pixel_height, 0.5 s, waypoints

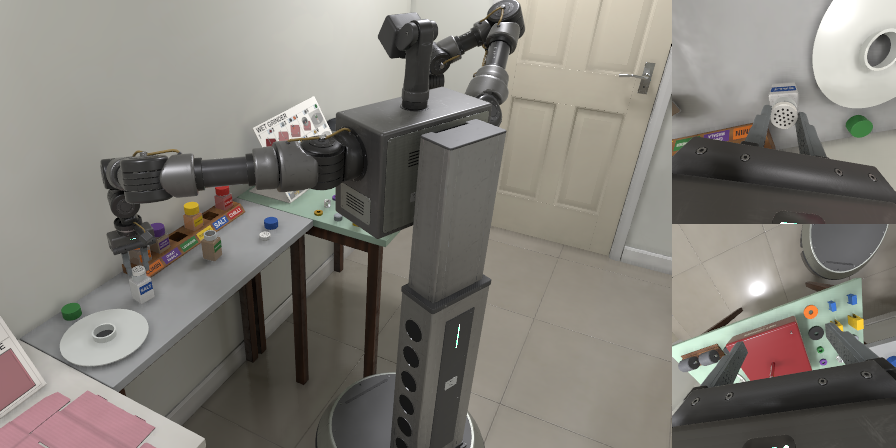R 301 734 1793, 0 100 0, -59 0 -81, 110. L -538 892 1274, 0 100 0, -83 0 -56, 35. Base. Camera 996, 0 51 86, 100 0 0

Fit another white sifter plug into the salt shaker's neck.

R423141262 L137268101500501500525 B500500500
